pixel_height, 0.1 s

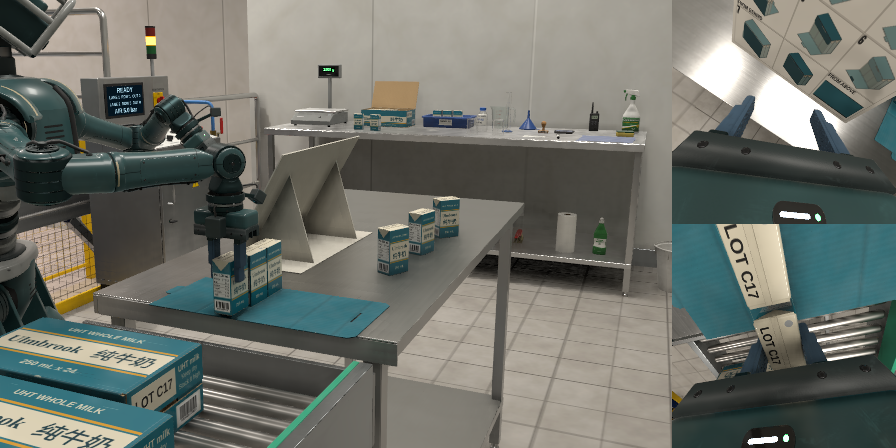R -200 389 1268, -1 100 0, 91 0 -41, 40. L -285 290 1820, 64 77 -1, -1 0 -100, 78. Base. Camera 471, 0 23 97, 100 0 0

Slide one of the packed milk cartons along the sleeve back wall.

R227272081500499500496 L224172181500500500500 B500500500
